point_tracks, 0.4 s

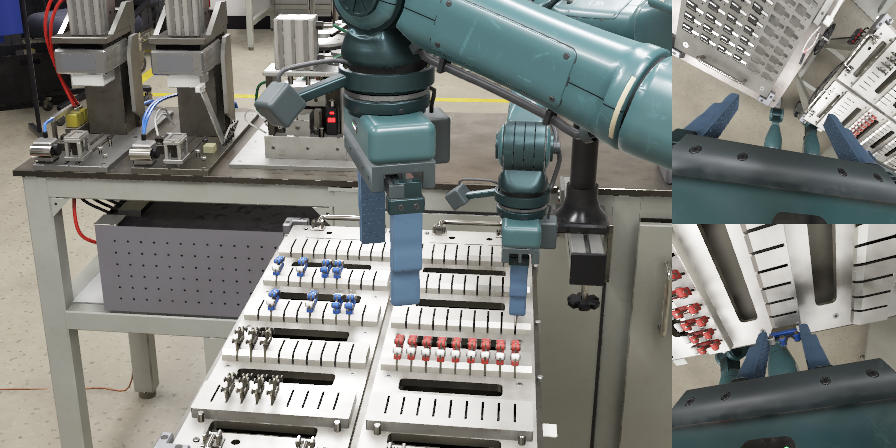R 239 97 1343, 2 93 37, 16 -36 92, 39. L 40 25 794, 2 93 37, -16 -36 92, 110. Base. Camera 1432, -2 -93 -37
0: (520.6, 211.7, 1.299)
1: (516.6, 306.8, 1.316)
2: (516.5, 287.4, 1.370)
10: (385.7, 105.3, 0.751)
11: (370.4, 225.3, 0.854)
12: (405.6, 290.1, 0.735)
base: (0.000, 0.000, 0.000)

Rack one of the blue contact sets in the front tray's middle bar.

0: (517.2, 219.8, 1.305)
1: (513.5, 307.7, 1.339)
2: (513.6, 301.1, 1.358)
10: (385.8, 105.2, 0.751)
11: (370.6, 225.2, 0.854)
12: (405.7, 289.9, 0.735)
